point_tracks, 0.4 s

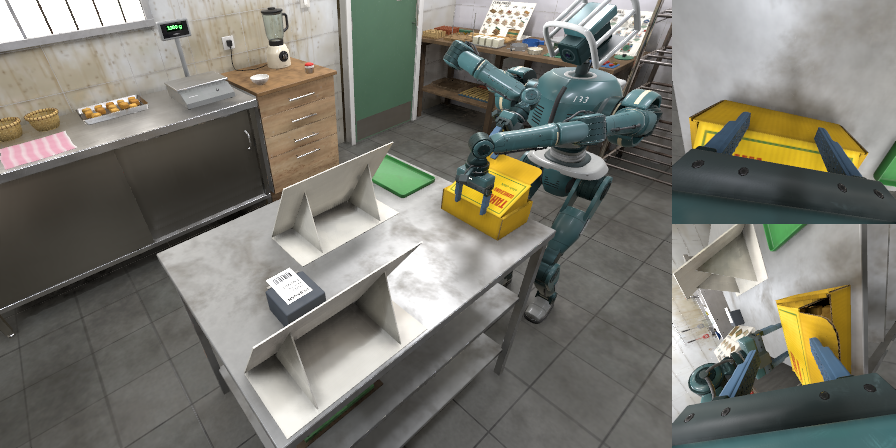R 527 -251 1302, -59 81 5, 56 37 74, 70. L 437 -65 1252, 6 80 60, -58 -46 67, 90. Base. Camera 1634, -6 -80 -60
0: (512.3, 119.8, 1.296)
1: (487.0, 141.9, 1.269)
2: (494.0, 155.4, 1.335)
10: (475.1, 170.7, 1.180)
11: (456.0, 196.2, 1.289)
12: (483.4, 210.6, 1.215)
base: (0.000, 0.000, 0.000)

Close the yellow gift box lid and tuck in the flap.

0: (509.7, 138.3, 1.343)
1: (485.2, 159.9, 1.315)
2: (492.0, 172.2, 1.382)
10: (475.2, 170.8, 1.180)
11: (456.1, 196.2, 1.289)
12: (483.6, 210.6, 1.215)
